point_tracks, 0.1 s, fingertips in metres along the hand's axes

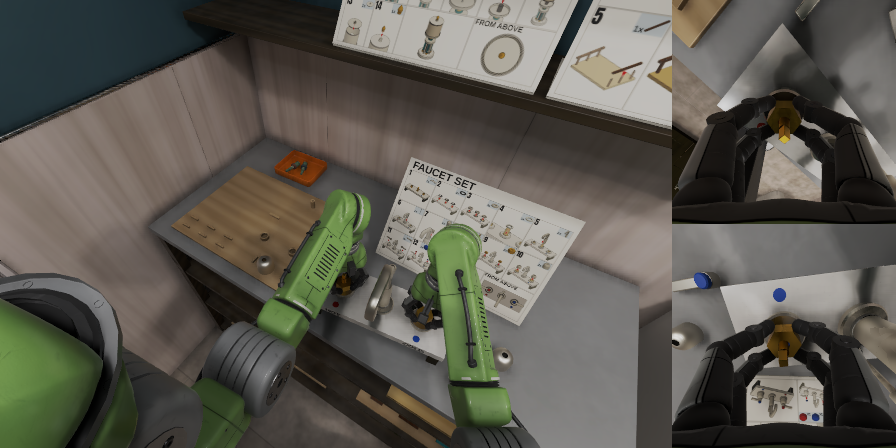R 204 208 749, 0 66 75, -87 -38 33, 18, tips 19 -17 147, 18 17 147, -18 17 147, -18 -17 147. L 19 143 806, 0 66 76, 95 -24 21, 17, tips 19 17 146, 18 -17 147, -18 -17 146, -18 17 147. Base. Head 20 49. Camera 1605, 0 -66 -75
0: (435.9, 287.0, 0.658)
1: (431.7, 317.6, 0.742)
2: (415.9, 309.8, 0.755)
3 thumb: (0.019, -0.017, 0.147)
4 index: (0.018, 0.017, 0.147)
5 middle: (-0.018, 0.017, 0.147)
6 ring: (-0.018, -0.017, 0.147)
10: (343.9, 252.5, 0.715)
11: (349.9, 278.9, 0.810)
12: (335.6, 283.1, 0.802)
13 thumb: (0.019, 0.017, 0.146)
14 index: (0.018, -0.017, 0.147)
15 middle: (-0.018, -0.017, 0.146)
16 ring: (-0.018, 0.017, 0.147)
base: (0.000, 0.000, 0.000)
head: (0.342, 0.852)

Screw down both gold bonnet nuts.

0: (436.0, 287.6, 0.658)
1: (432.5, 318.3, 0.742)
2: (415.2, 310.2, 0.755)
3 thumb: (0.019, -0.019, 0.147)
4 index: (0.018, 0.019, 0.147)
5 middle: (-0.018, 0.019, 0.147)
6 ring: (-0.018, -0.018, 0.147)
10: (344.0, 252.4, 0.715)
11: (350.6, 278.6, 0.810)
12: (335.1, 283.3, 0.801)
13 thumb: (0.019, 0.019, 0.146)
14 index: (0.018, -0.018, 0.147)
15 middle: (-0.018, -0.018, 0.146)
16 ring: (-0.018, 0.019, 0.147)
